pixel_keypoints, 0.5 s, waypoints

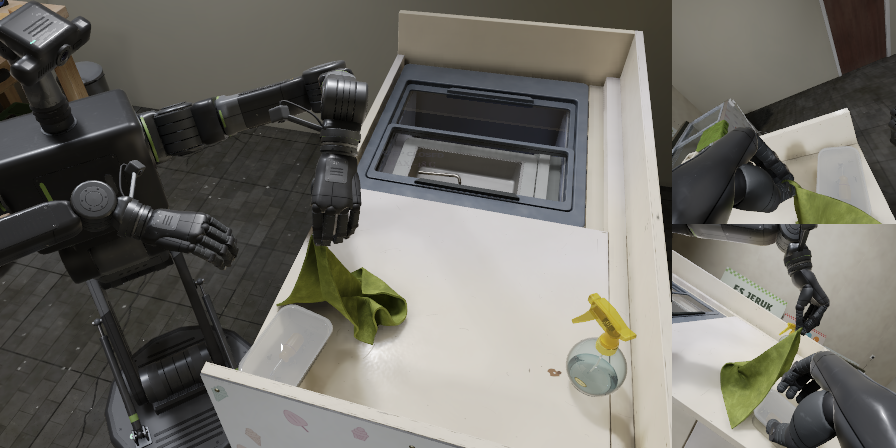R -208 50 1008, 49 57 66, 86 -20 -46, 33, tips 15 23 124, 21 71 125, 4 71 125, -12 72 122, -28 73 109. L -27 20 929, -13 80 59, 1 -59 81, 0, tips 13 -39 125, 17 -51 126, 4 -49 125, -13 -47 122, -28 -49 109. Camera 919, -5 -71 -70

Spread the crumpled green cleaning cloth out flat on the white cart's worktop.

R339481500372544502396535499t500500500i500500500m500500500l500500500 L471327505466427496467435495t504475490i503516493m500506497r500500500l500500500
